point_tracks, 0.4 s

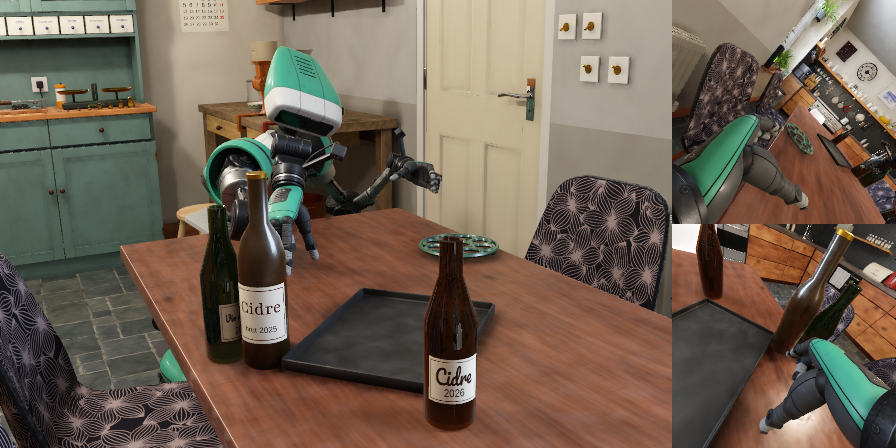R -63 66 1252, 24 96 10, -38 19 -91, 71, tips 15 -12 123, 16 104 124, 6 43 75, -10 40 66, -22 39 59. L 215 -127 1990, -38 37 -85, -92 -4 39, 96, tips 15 12 123, 21 -106 124, 4 -106 125, -13 -107 122, -28 -104 102. Camera 1238, -3 -97 -25
0: (281.9, 194.3, 1.240)
1: (309.9, 254.8, 1.293)
2: (287.8, 267.0, 1.210)
3: (0.015, -0.012, 0.123)
4: (0.016, 0.104, 0.124)
5: (0.006, 0.043, 0.075)
6: (-0.010, 0.040, 0.066)
7: (-0.022, 0.039, 0.059)
10: (424.2, 164.5, 2.092)
11: (392.6, 177.0, 2.013)
12: (432.7, 177.8, 1.968)
13: (0.015, 0.012, 0.123)
14: (0.021, -0.106, 0.124)
15: (0.004, -0.106, 0.125)
16: (-0.013, -0.107, 0.122)
17: (-0.028, -0.104, 0.102)

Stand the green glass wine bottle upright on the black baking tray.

0: (223.1, 175.2, 1.227)
1: (266.9, 233.6, 1.261)
2: (236.7, 244.1, 1.182)
4: (0.016, 0.106, 0.124)
6: (-0.010, 0.040, 0.065)
7: (-0.021, 0.039, 0.059)
10: (424.1, 164.5, 2.092)
11: (392.6, 177.0, 2.013)
12: (432.7, 177.8, 1.968)
